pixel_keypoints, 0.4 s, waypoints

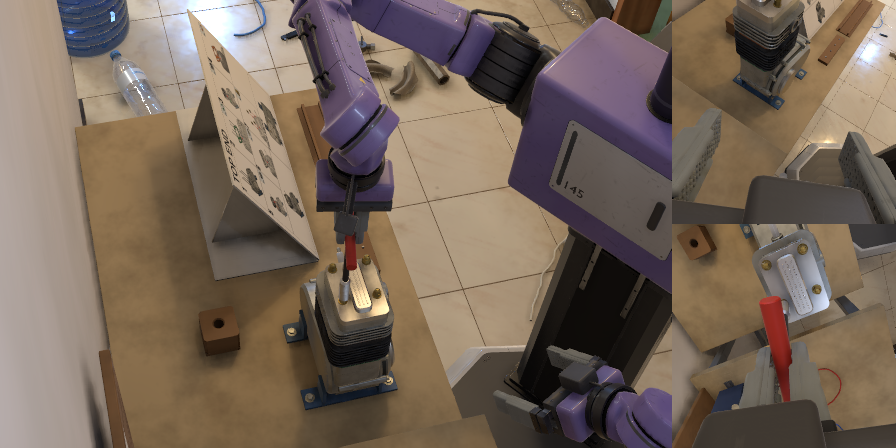R 18 9 1407, -5 59 80, 100 -1 6, 13. L 257 205 1392, -56 -15 82, 75 -51 42, 94. Base. Camera 1592, 5 -59 -80

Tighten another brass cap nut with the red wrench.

R516425499505521494517499503 L762770500 B500500500
